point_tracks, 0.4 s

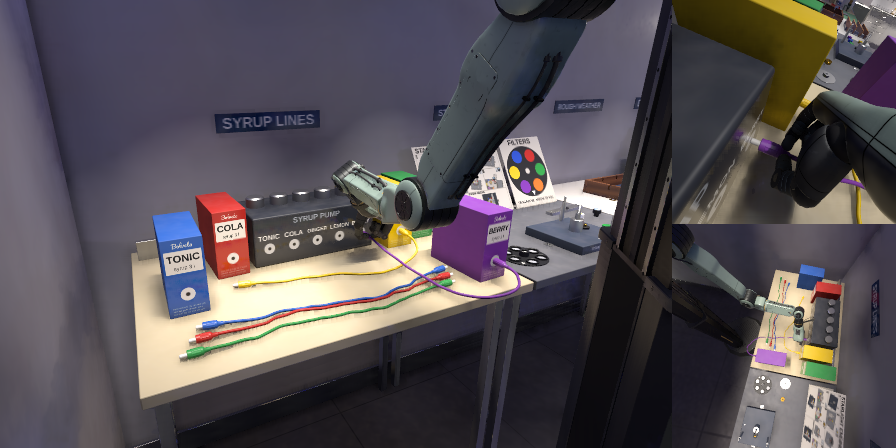R 102 47 1277, -16 83 53, 91 -8 41, 1, tips 22 42 129, 24 69 132, 8 54 76, -14 52 67. Base. Camera 1364, -1 -94 -33
0: (376.7, 205.1, 1.213)
1: (365.3, 238.8, 1.272)
2: (371.2, 238.1, 1.281)
3: (0.022, 0.042, 0.129)
4: (0.024, 0.069, 0.132)
5: (0.008, 0.054, 0.076)
6: (-0.014, 0.052, 0.067)
base: (0.000, 0.000, 0.000)

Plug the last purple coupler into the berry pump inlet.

0: (375.9, 204.4, 1.216)
1: (364.6, 238.0, 1.276)
2: (370.3, 237.4, 1.284)
3: (0.025, 0.062, 0.118)
4: (0.028, 0.049, 0.119)
